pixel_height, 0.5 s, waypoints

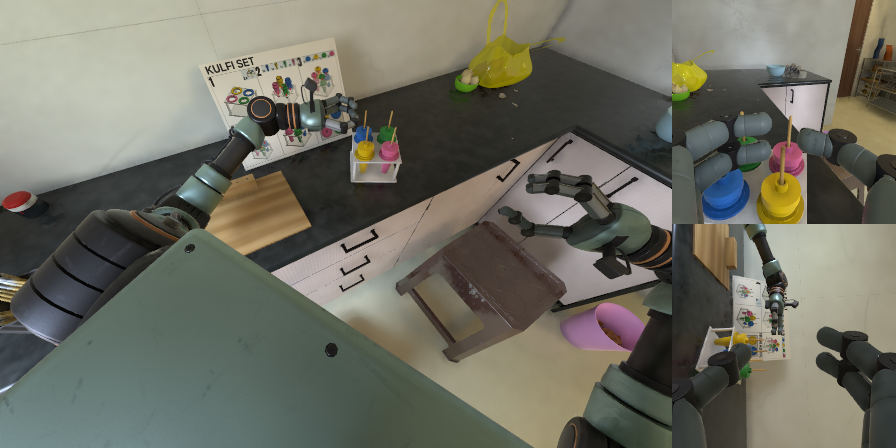R 312 293 237, -85 0 53, 0 -100 0, 52, tips 0 -35 146, 12 34 147, -12 34 147. L 56 328 548, 99 3 11, 11 1 -99, 18, tips 0 18 129, 12 -17 130, -12 -17 130. Base. Head 32 57. Camera 544, 0 84 54, 100 0 0

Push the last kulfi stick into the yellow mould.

R522199251500500500501t500500500i500500500m500500500 L355109226500499503499t500500500i500500500m500500500 B500500500
